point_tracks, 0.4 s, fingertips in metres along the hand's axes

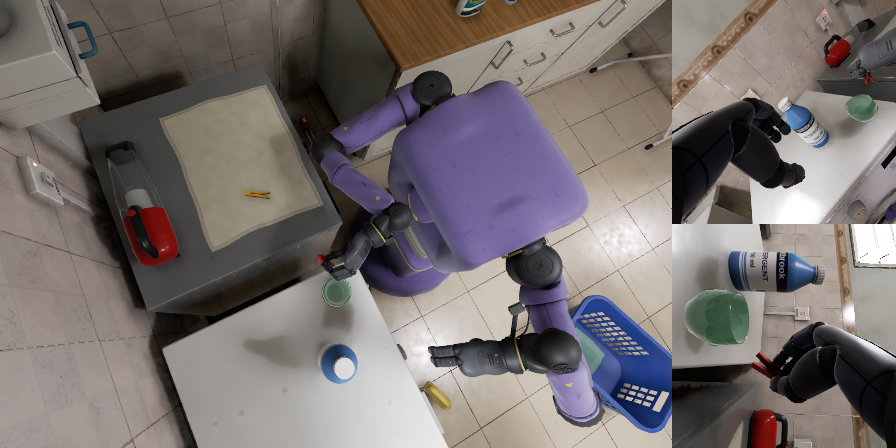R -17 95 879, -88 13 46, -17 81 -56, 10, tips 17 27 105, 26 52 106, 7 52 106. L 229 265 737, -37 30 88, 91 -8 41, 44, tips 17 -10 105, 26 -70 107, 7 -70 107. Camera 990, 12 -27 -96
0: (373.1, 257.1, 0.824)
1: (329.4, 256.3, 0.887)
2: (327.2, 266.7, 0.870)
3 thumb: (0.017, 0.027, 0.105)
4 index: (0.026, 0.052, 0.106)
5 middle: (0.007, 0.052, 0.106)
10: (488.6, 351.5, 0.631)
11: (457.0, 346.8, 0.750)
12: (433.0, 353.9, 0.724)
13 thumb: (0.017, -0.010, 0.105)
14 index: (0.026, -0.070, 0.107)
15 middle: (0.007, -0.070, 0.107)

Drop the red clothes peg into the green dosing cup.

0: (390.8, 281.3, 0.830)
1: (342.7, 282.5, 0.873)
2: (342.5, 290.2, 0.863)
3 thumb: (0.019, 0.046, 0.099)
4 index: (0.026, 0.039, 0.100)
5 middle: (0.007, 0.044, 0.103)
10: (488.4, 351.6, 0.631)
11: (456.9, 346.8, 0.750)
12: (432.8, 354.0, 0.724)
13 thumb: (0.017, -0.010, 0.106)
